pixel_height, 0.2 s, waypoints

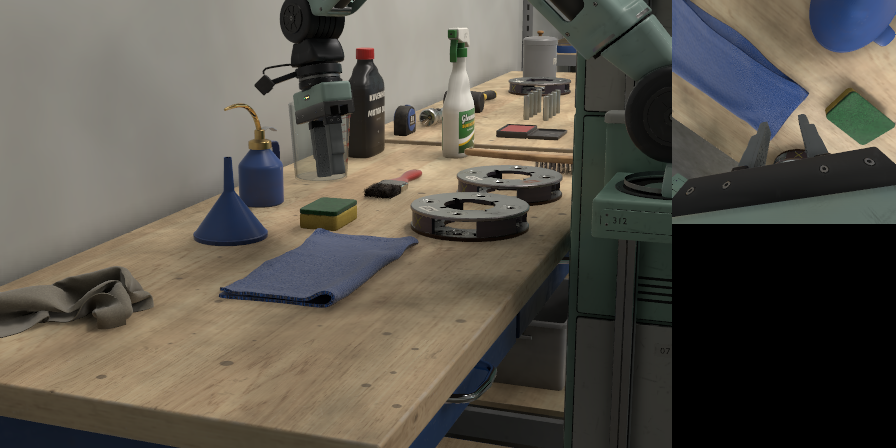R -13 318 1642, 11 97 -23, -41 25 87, 40. Camera 432, 0 24 97, 100 2 0

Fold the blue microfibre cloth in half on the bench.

R344139157499500500500
